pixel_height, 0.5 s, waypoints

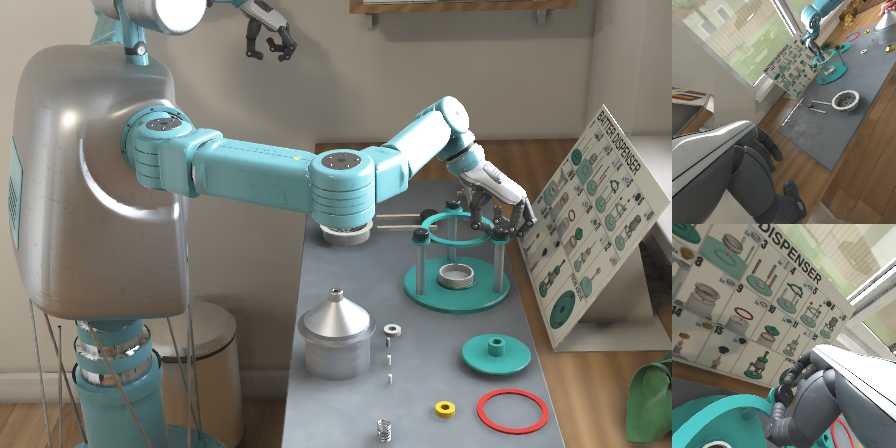R 256 737 1413, 0 100 0, 89 0 -46, 15, tips 17 26 108, 18 67 108, 6 44 65. L -157 591 1976, 0 100 0, -95 0 30, 20, tips 17 -23 106, 17 -71 108, 6 -44 74. Base. Camera 865, -1 45 89, 100 3 0

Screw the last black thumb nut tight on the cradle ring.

R501236127501383500503t500498499i499502499m500500508 L270061273500500500501t500501500i500500501m500500500 B500500500
